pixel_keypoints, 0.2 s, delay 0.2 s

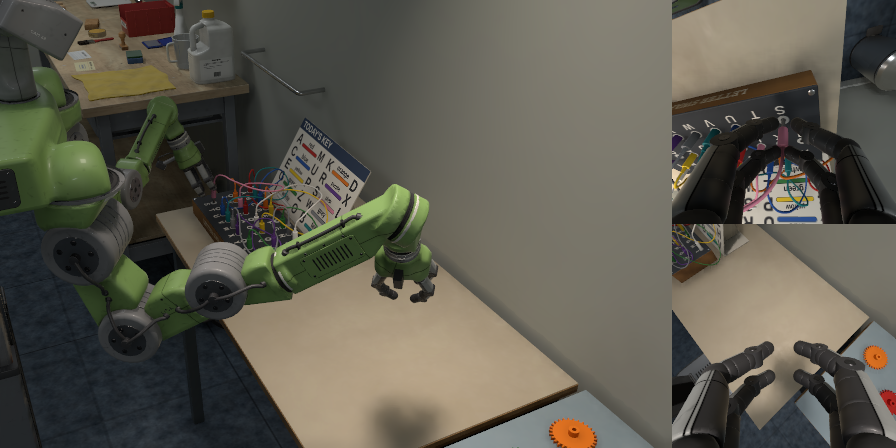R 124 111 1331, 12 49 86, 97 13 -21, 21, tips 19 -18 147, 18 19 147, -18 18 147, -18 -19 147. L -366 -103 2121, 38 77 51, -20 -47 86, 12, tips 18 14 147, 18 -13 147, -18 -10 146, -18 8 146. Base. Camera 1051, 1 -87 -49

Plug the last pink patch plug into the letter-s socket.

R565546500559589500578594501t500500500i500500500m500500500r500500500 L352406506372452507372461504t500500500i500499499m500514494r500487494 B500500500
